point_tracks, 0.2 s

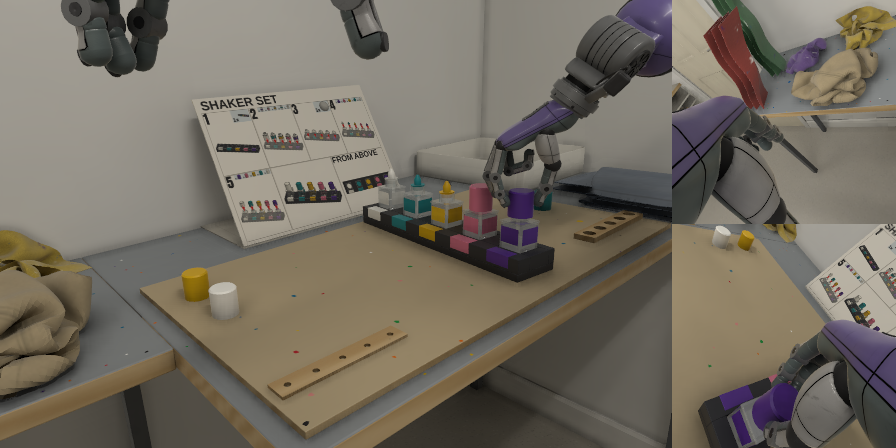R 270 -39 748, 6 95 29, -93 -5 36, 28, tips 14 25 124, 24 69 125, 7 69 125, -10 41 59. L -44 -88 244, 5 95 29, 98 1 -21, 96, tips 15 12 123, 21 -106 124, 4 -106 125, -13 -107 122. Base. Camera 318, -5 -95 -30
0: (524.4, 112.0, 0.713)
1: (538.6, 196.6, 0.739)
2: (503.3, 195.6, 0.756)
3: (0.014, 0.025, 0.124)
4: (0.024, 0.069, 0.125)
5: (0.007, 0.069, 0.125)
6: (-0.010, 0.041, 0.059)
10: (213.0, -276.7, 0.208)
11: (364.1, 30.4, 0.232)
12: (132.6, 44.9, 0.256)
13: (0.015, 0.012, 0.123)
14: (0.021, -0.106, 0.124)
15: (0.004, -0.106, 0.125)
16: (-0.013, -0.107, 0.122)
base: (0.000, 0.000, 0.000)

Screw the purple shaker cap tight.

0: (524.3, 111.6, 0.713)
1: (531.2, 197.4, 0.736)
2: (509.9, 194.1, 0.760)
3: (0.016, 0.040, 0.120)
4: (0.023, 0.060, 0.123)
5: (0.006, 0.061, 0.122)
6: (-0.010, 0.042, 0.057)
10: (212.6, -277.7, 0.208)
11: (363.9, 29.6, 0.232)
12: (132.3, 44.1, 0.255)
